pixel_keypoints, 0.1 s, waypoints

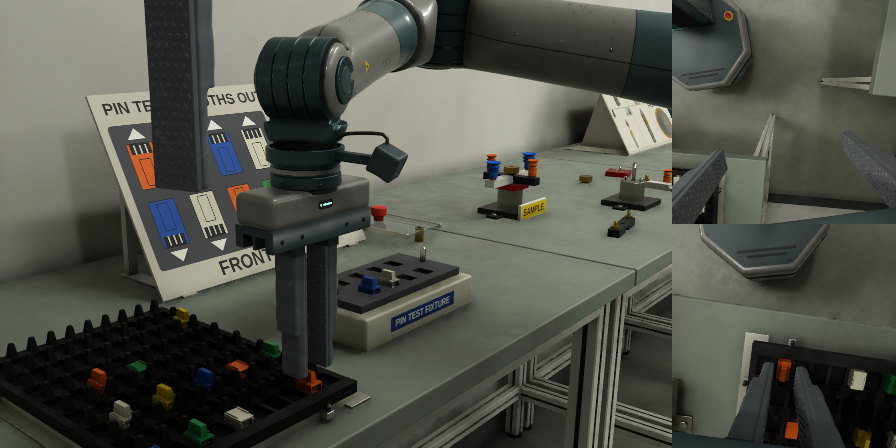R -27 126 740, 0 97 24, -66 19 -73, 23. L -101 -12 290, 0 97 25, -46 22 -86, 128. Base. Camera 344, 0 -97 -24

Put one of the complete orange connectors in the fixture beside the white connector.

R469526504485699501457718505 L196068499093519498352405499 B500500500
